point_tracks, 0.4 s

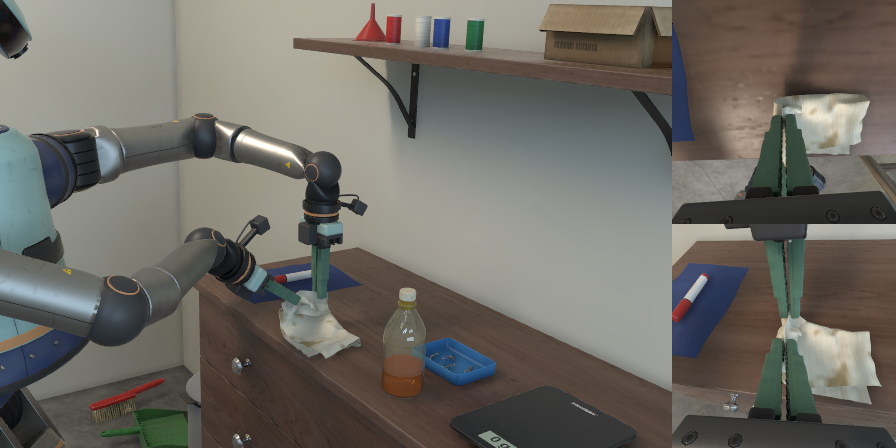R -81 132 1393, 56 41 72, 62 37 -69, 4. L -30 124 1428, -3 96 26, 61 23 -76, 3. Camera 581, 3 -96 -28
0: (247.3, 271.8, 1.306)
1: (286.3, 292.8, 1.401)
2: (293.8, 298.5, 1.384)
10: (320.2, 227.6, 1.397)
11: (322.4, 291.6, 1.420)
12: (315.0, 287.9, 1.437)

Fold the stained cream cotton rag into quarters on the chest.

0: (244.8, 280.1, 1.314)
1: (283.6, 298.9, 1.411)
2: (291.9, 305.3, 1.393)
10: (317.9, 234.2, 1.407)
11: (320.6, 297.8, 1.429)
12: (312.5, 293.7, 1.448)
